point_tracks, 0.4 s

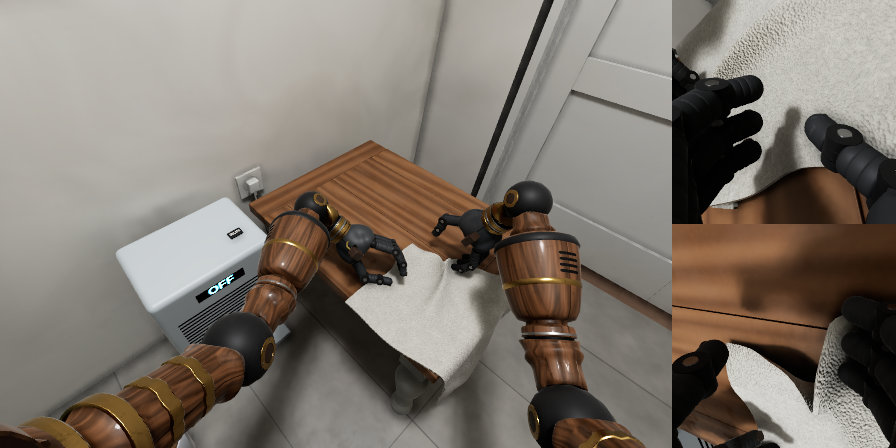R 272 53 802, -29 40 87, 61 78 -15, 70, tips 0 -45 145, 23 43 147, 0 43 146, -23 42 147. L 128 111 761, 77 62 15, -63 73 25, 26, tips 0 22 145, 23 -21 146, 0 -21 146, -23 -21 146. Head 3 46. Camera 1104, 0 -70 -72
0: (483.3, 225.8, 0.697)
1: (436.8, 230.5, 0.808)
2: (461.7, 260.5, 0.795)
3: (0.000, -0.045, 0.145)
4: (0.023, 0.043, 0.147)
5: (0.000, 0.043, 0.146)
6: (-0.023, 0.042, 0.147)
10: (351.0, 239.8, 0.743)
11: (385.0, 279.1, 0.766)
12: (398.6, 265.0, 0.755)
13: (0.000, 0.022, 0.145)
14: (0.023, -0.021, 0.146)
15: (0.000, -0.021, 0.146)
16: (-0.023, -0.021, 0.146)
head: (0.050, 0.798)

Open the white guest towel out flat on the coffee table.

0: (493.2, 232.7, 0.692)
1: (444.9, 236.4, 0.803)
2: (470.1, 266.8, 0.790)
4: (0.023, 0.043, 0.146)
6: (-0.023, 0.043, 0.147)
10: (351.3, 240.7, 0.744)
11: (384.4, 280.7, 0.768)
12: (399.7, 265.0, 0.755)
13: (0.000, 0.028, 0.146)
15: (0.000, -0.022, 0.147)
